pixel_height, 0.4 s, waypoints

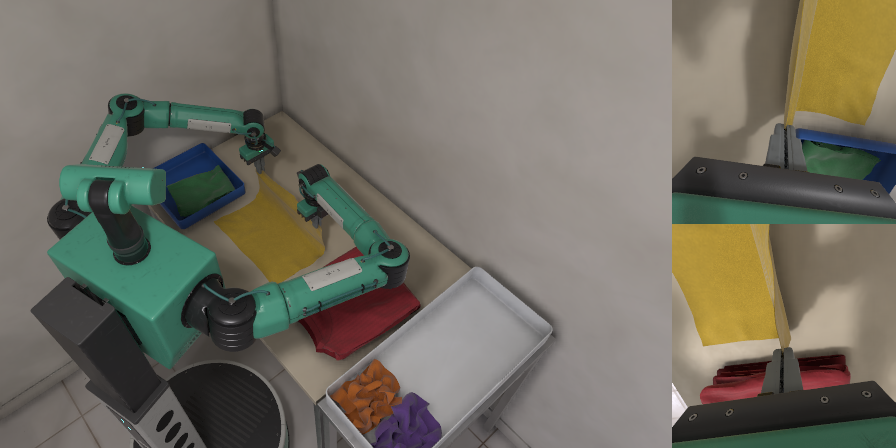R -63 1388 1084, 0 100 1, 77 -1 64, 2. L -263 1389 1321, 1 100 0, -77 1 -64, 2. Base. Camera 1543, 0 79 61, 100 0 0

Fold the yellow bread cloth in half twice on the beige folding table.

R304232142500500500503 L248177141499500500498 B500500500
